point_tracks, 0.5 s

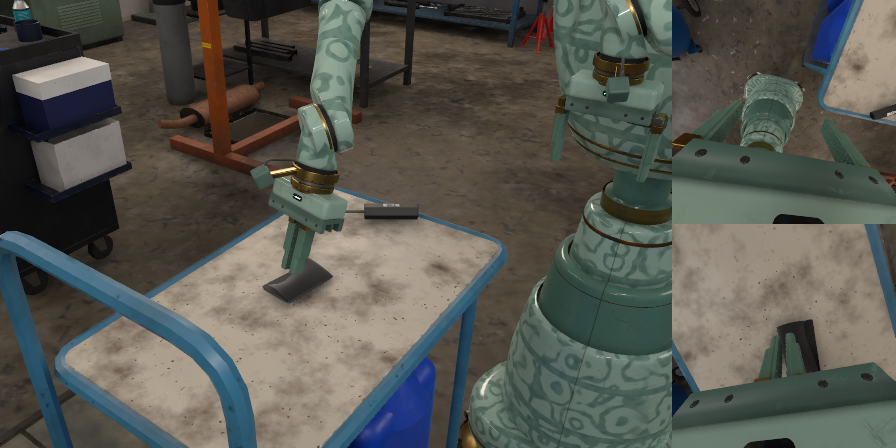R -64 59 943, -24 92 31, -71 -38 60, 7. L 377 -90 906, 0 86 51, -81 -29 50, 110. Camera 1353, 0 -86 -51
0: (310.4, 186.9, 0.906)
1: (298.4, 266.0, 0.935)
2: (286.2, 258.3, 0.951)
10: (616.1, 78.7, 0.845)
11: (552.8, 149.7, 0.938)
12: (645.4, 171.8, 0.873)

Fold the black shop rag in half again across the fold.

0: (307.8, 215.2, 0.915)
1: (294.6, 290.9, 0.949)
2: (285.6, 284.6, 0.961)
10: (616.1, 79.1, 0.844)
11: (552.7, 150.1, 0.938)
12: (645.3, 172.3, 0.873)
